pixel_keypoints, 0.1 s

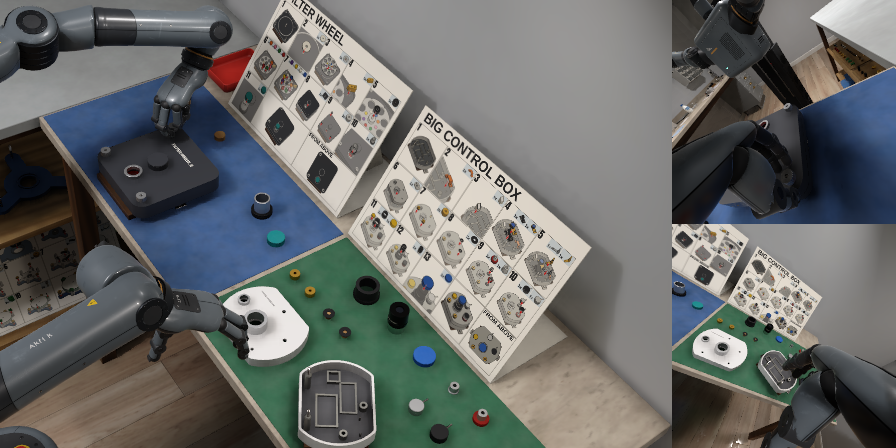R -201 172 1333, -8 70 71, 93 -20 30, 96, tips 17 -13 122, 29 106 123, 6 107 125, -18 107 121. L -336 -208 1926, -8 69 71, 53 -58 62, 29, tips 17 -24 124, 26 -69 124, 6 -70 124, -13 -40 67. Base. Camera 2180, 8 -70 -71

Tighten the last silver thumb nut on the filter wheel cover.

R357597500 L335278500341339499335358500t500500500i500500500m500501500r500500499
